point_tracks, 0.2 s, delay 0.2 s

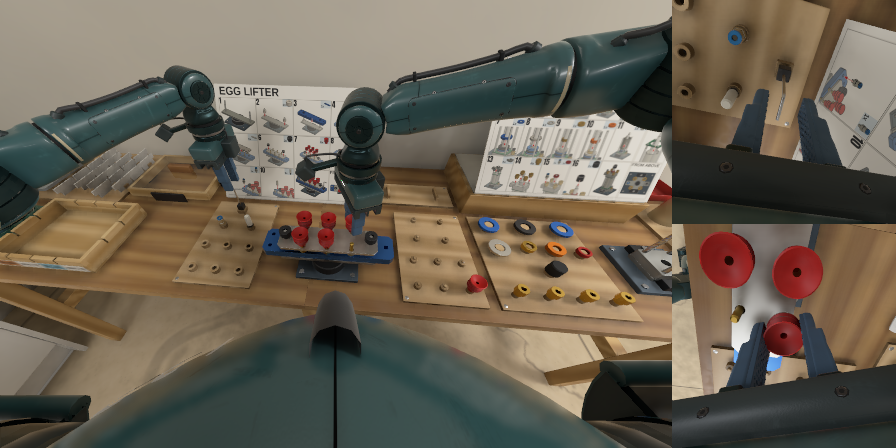R 35 -3 456, 0 66 75, -30 -72 63, 29. L -262 -106 559, 0 66 75, 7 -75 66, 29. Base. Head 0 49. Camera 455, 0 -66 -75
0: (356.6, 172.7, 0.365)
1: (356.7, 230.4, 0.440)
2: (348.3, 213.2, 0.471)
10: (209.7, 134.3, 0.468)
11: (233.5, 174.4, 0.574)
12: (226.1, 186.6, 0.543)
base: (0.000, 0.000, 0.000)
head: (-0.002, 0.850)

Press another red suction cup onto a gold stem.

0: (356.9, 172.0, 0.363)
1: (358.1, 232.5, 0.434)
2: (347.3, 210.2, 0.474)
10: (209.4, 133.9, 0.467)
11: (233.4, 174.1, 0.573)
12: (225.9, 186.3, 0.542)
